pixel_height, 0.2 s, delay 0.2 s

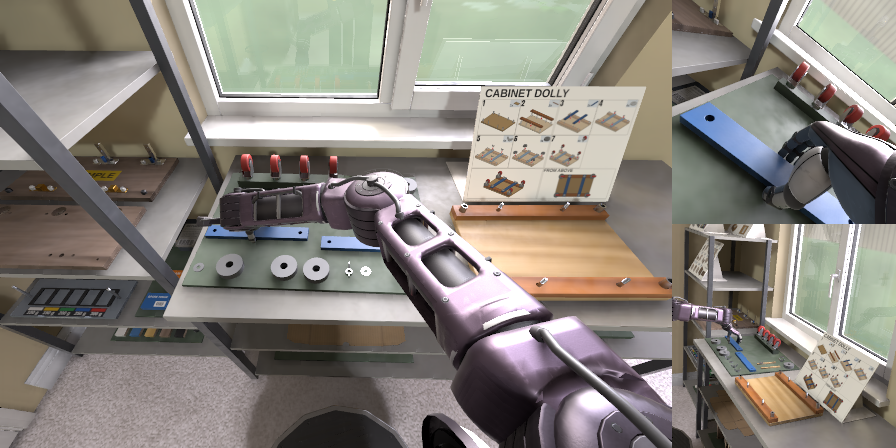R -206 533 440, -11 99 1, 4 0 100, 39, tips 13 13 105, 17 63 105, 3 67 105, -10 65 102, -24 65 92. Base. Head -15 49. Camera 555, 0 75 66, 100 0 0

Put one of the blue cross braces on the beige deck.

R255230021500500500493t500501499i501498500m500492500r500495500l500492500 B500500500 E501500
